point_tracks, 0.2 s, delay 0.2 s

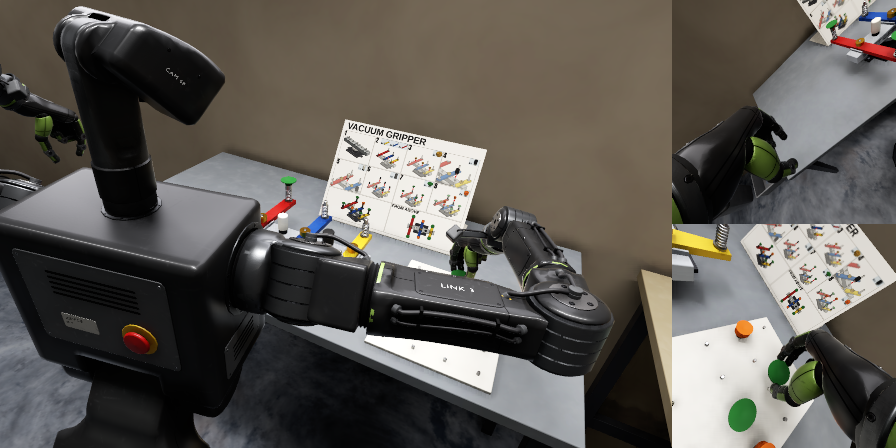R 287 114 955, -6 84 53, -10 -54 84, 36, tips 15 21 125, 24 73 125, 6 72 125, -10 41 62, -22 40 55. L -590 -154 918, -6 85 53, -56 41 -72, 20, tips 15 -22 124, 15 -71 125, 7 -44 74, -10 -40 66, -21 -39 60. Base. Camera 660, 6 -85 -53
0: (473.3, 228.9, 0.891)
1: (465.4, 280.8, 0.931)
2: (456.6, 265.2, 0.978)
3: (0.015, 0.021, 0.125)
4: (0.024, 0.073, 0.125)
5: (0.006, 0.072, 0.125)
6: (-0.010, 0.041, 0.062)
7: (-0.022, 0.040, 0.055)
10: (50.0, 97.7, 0.854)
11: (56.7, 155.3, 0.904)
12: (75.6, 150.0, 0.933)
13: (0.015, -0.022, 0.124)
14: (0.015, -0.071, 0.125)
15: (0.007, -0.044, 0.074)
16: (-0.010, -0.040, 0.066)
17: (-0.021, -0.039, 0.060)
base: (0.000, 0.000, 0.000)

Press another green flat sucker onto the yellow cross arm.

0: (438.4, 196.7, 0.893)
1: (432.4, 248.0, 0.940)
2: (424.1, 237.9, 0.973)
3: (0.015, 0.026, 0.124)
4: (0.024, 0.070, 0.125)
5: (0.006, 0.069, 0.125)
6: (-0.010, 0.041, 0.061)
10: (50.0, 97.7, 0.855)
11: (56.8, 155.3, 0.904)
12: (75.6, 150.1, 0.933)
13: (0.014, -0.022, 0.124)
14: (0.015, -0.072, 0.125)
15: (0.007, -0.043, 0.074)
17: (-0.021, -0.040, 0.060)
